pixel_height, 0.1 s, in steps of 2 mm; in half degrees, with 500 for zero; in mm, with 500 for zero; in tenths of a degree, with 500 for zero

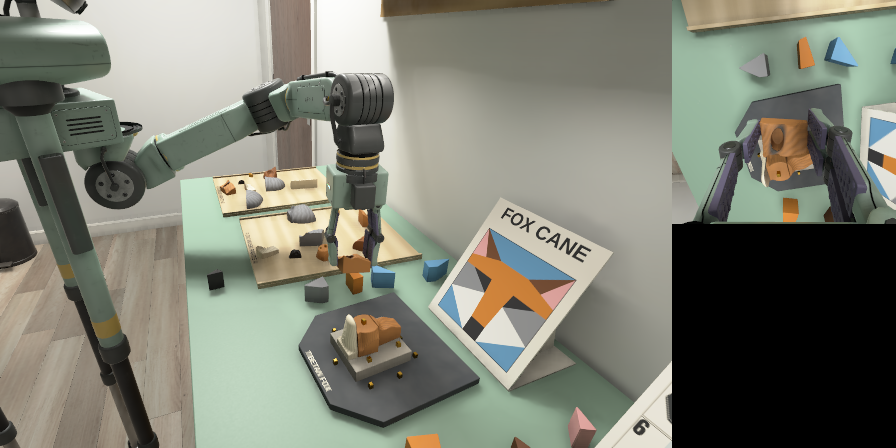R 33 322 537, -1 100 0, 97 1 23, 51. Base. Camera 1311, 1 45 89, 100 -2 0

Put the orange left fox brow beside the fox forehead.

R368267491499477499492 B500500500
